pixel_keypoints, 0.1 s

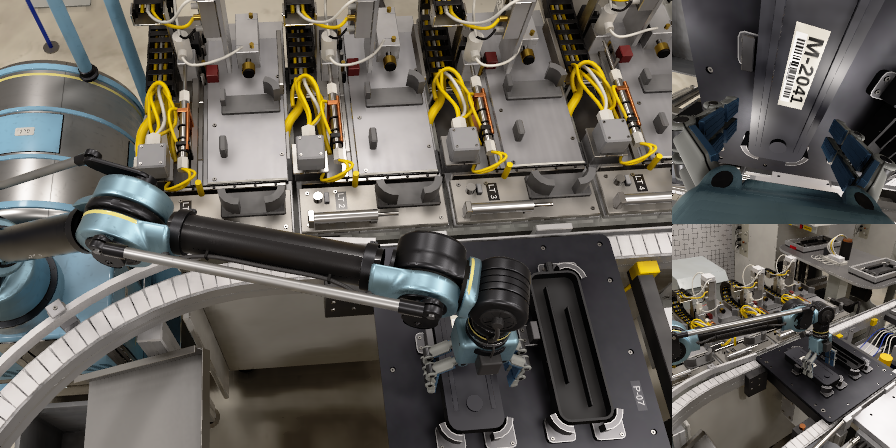R 217 248 1110, -1 61 79, 100 -6 6, 120. Camera 2019, 2 -46 -89

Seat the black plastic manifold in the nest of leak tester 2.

R643678508588734508672726508
